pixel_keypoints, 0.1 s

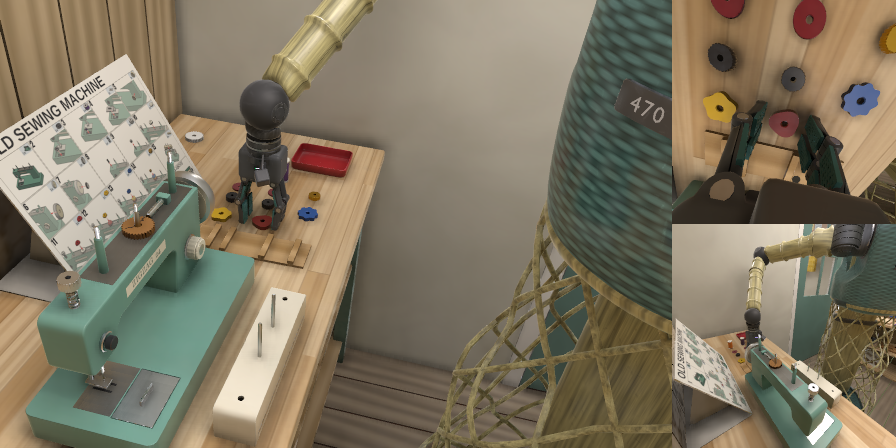R -146 -21 1163, -9 81 57, 97 20 -13, 54. Base. Camera 694, 9 -81 -58

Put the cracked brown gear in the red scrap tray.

R428387487408462488445473488 B500500500
